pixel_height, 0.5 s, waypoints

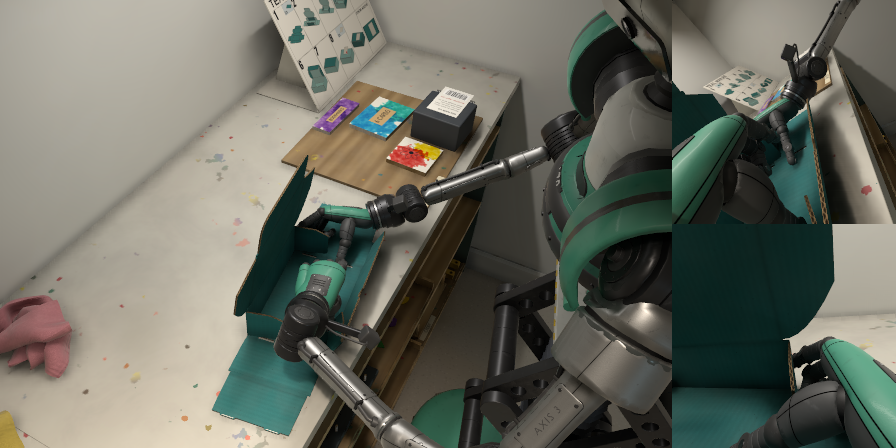R -26 888 832, -57 57 -59, -82 -36 44, 69, tips 38 -13 121, 16 99 125, 6 43 74, -10 40 66, -21 39 59. L 21 851 699, 11 88 45, -21 47 -86, 70, tips 13 10 123, 15 -104 124, 6 -44 74, -9 -40 66, -21 -39 60. Base. Camera 906, 2 70 72, 100 -2 0

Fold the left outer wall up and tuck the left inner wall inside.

R310256006505500502485t476504501i502492502r500500500l500500500 L309288096501493500501t502501500i500498500m500500500l500499500
